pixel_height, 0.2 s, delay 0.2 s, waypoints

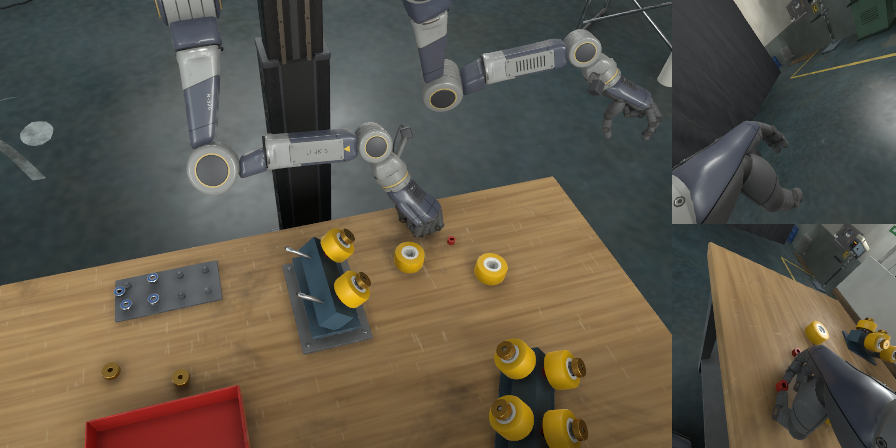R 174 873 729, 0 100 0, 86 0 -51, 3, tips 18 33 106, 18 59 108, 6 44 68, -10 40 61, -21 39 55. L 666 790 946, 20 97 -14, -94 23 26, 62, tips 15 -8 124, 24 -85 125, 6 -85 125, -10 -40 67, -21 -39 59. Base. Camera 870, 0 76 65, 100 0 0

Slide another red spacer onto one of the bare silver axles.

R417229000500500500503t500497501i500502500m500500502r500500501l500500501 L626132080500500500499t500500500i500501500m500500500r500500500l500500500 B500500500
